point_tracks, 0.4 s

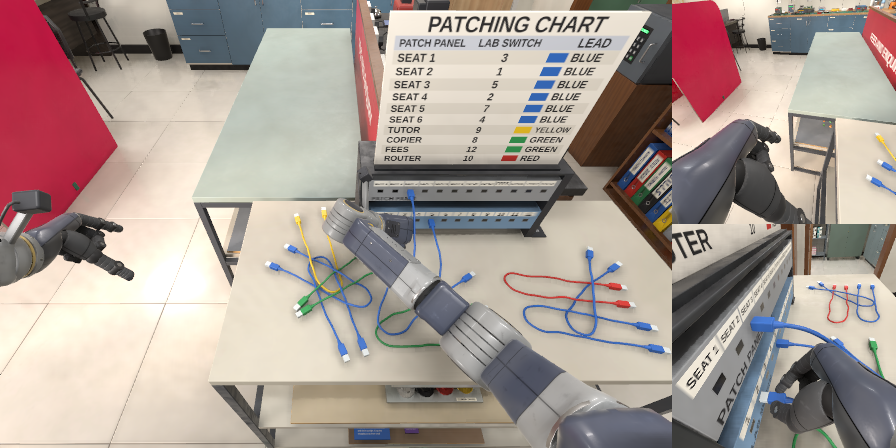R 140 6 807, 5 6 100, 99 12 -6, 2, tips 15 34 124, 18 57 126, 7 45 62, -10 43 56, -22 42 51. L -368 44 551, 45 37 81, 53 62 -58, 72, tips 15 12 123, 15 -106 124, 6 -44 74, -10 -40 66, -21 -39 60. Base. Head 0 47. Camera 1495, 0 -68 -73
0: (398.2, 222.6, 0.687)
1: (386.7, 225.0, 0.807)
2: (395.6, 226.1, 0.806)
3: (0.015, 0.034, 0.124)
4: (0.018, 0.057, 0.126)
5: (0.007, 0.045, 0.062)
6: (-0.010, 0.043, 0.056)
7: (-0.022, 0.042, 0.051)
10: (35.0, 222.4, 0.454)
11: (123.8, 267.3, 0.525)
12: (115.9, 231.4, 0.578)
13: (0.015, 0.012, 0.123)
14: (0.015, -0.106, 0.124)
15: (0.006, -0.044, 0.074)
16: (-0.010, -0.040, 0.066)
17: (-0.021, -0.039, 0.060)
base: (0.000, 0.000, 0.000)
head: (-0.001, 0.820)

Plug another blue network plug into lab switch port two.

0: (397.2, 222.5, 0.690)
1: (386.3, 223.7, 0.811)
2: (394.2, 224.9, 0.810)
3: (0.017, 0.049, 0.120)
4: (0.019, 0.043, 0.121)
10: (35.0, 222.4, 0.454)
11: (123.8, 267.4, 0.525)
12: (115.8, 231.4, 0.578)
16: (-0.010, -0.040, 0.067)
head: (-0.004, 0.819)
